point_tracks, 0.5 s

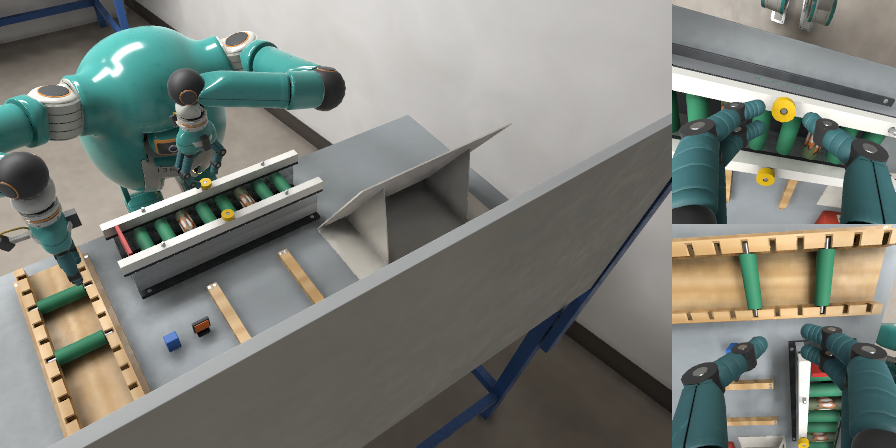R -483 83 962, -5 66 75, -56 -64 53, 32, tips 0 -25 145, 12 24 146, -12 24 146. L -302 -113 1197, -5 65 76, 71 -51 48, 36, tips 0 27 146, 12 -26 147, -12 -26 147. Base. Camera 984, 5 -66 -75
0: (48.5, 224.9, 0.873)
1: (76.2, 278.0, 0.949)
2: (67.9, 258.6, 0.976)
3: (0.000, -0.025, 0.145)
4: (0.012, 0.024, 0.146)
5: (-0.012, 0.024, 0.146)
10: (194.7, 132.5, 1.106)
11: (213.0, 167.9, 1.210)
12: (192.6, 179.4, 1.183)
13: (0.000, 0.027, 0.146)
14: (0.012, -0.026, 0.147)
15: (-0.012, -0.026, 0.147)
base: (0.000, 0.000, 0.000)

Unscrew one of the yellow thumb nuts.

0: (48.5, 224.9, 0.873)
1: (76.2, 278.0, 0.948)
2: (67.8, 258.5, 0.976)
10: (196.1, 139.8, 1.121)
11: (211.7, 175.6, 1.222)
12: (196.5, 184.1, 1.201)
13: (0.000, 0.021, 0.146)
14: (0.012, -0.018, 0.147)
15: (-0.012, -0.018, 0.147)
